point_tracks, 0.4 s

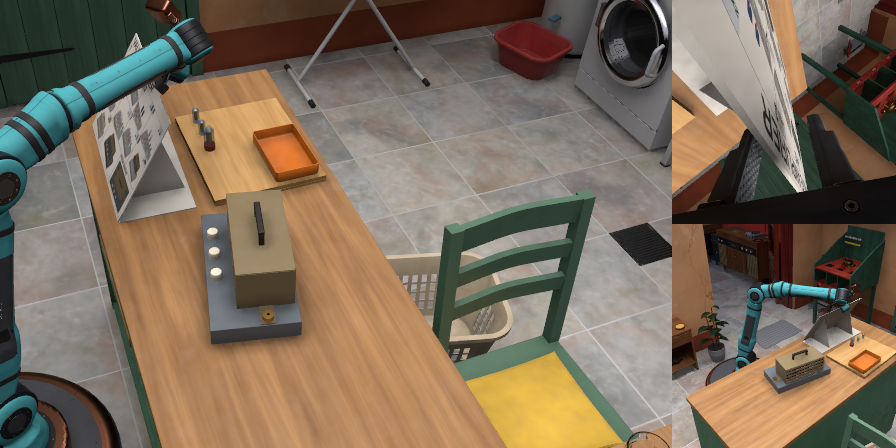R -465 -351 1931, -62 25 74, -78 -19 -59, 39. Base. Camera 1312, 5 -74 -67
0: (167.9, 59.6, 1.842)
1: (156.1, 83.1, 1.949)
2: (133.9, 75.9, 1.914)
base: (0.000, 0.000, 0.000)

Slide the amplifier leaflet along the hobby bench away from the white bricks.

0: (167.7, 58.8, 1.841)
1: (148.8, 80.0, 1.936)
2: (141.1, 77.5, 1.924)
